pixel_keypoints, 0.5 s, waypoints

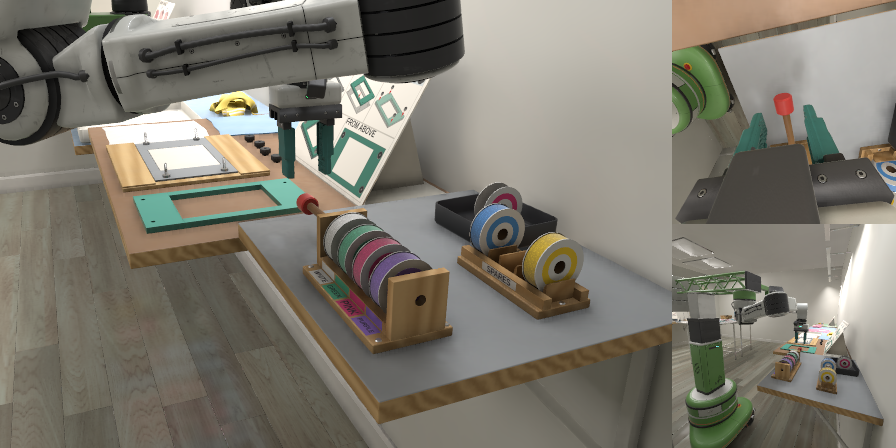R -44 -85 962, 0 94 34, 92 -14 37, 47. Camera 383, 1 -93 -37

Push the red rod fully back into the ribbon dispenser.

R468350522449472522489464521
